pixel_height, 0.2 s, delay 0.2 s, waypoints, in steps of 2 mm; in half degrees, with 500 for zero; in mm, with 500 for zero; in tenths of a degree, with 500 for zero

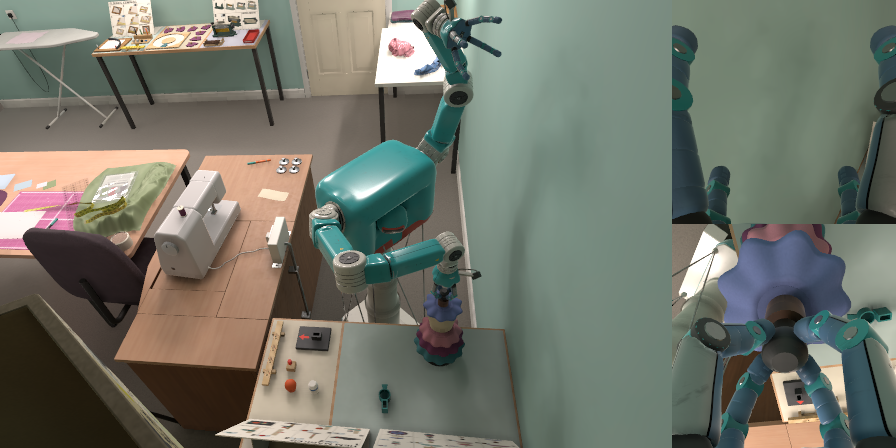R 217 1200 872, 0 100 0, -87 0 -49, 23, tips 0 -17 123, 18 0 123, 0 19 123, -18 0 122. L 310 527 1117, 51 13 -85, -73 -46 -51, 126, tips 0 73 123, 73 0 123, 0 -73 123, -73 0 123. Base. Camera 2326, -8 70 71, 99 11 0

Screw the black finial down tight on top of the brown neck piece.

R443291564500500500517t500491501i508500501m500508501r491500501 L480048900501500500500 B500500501
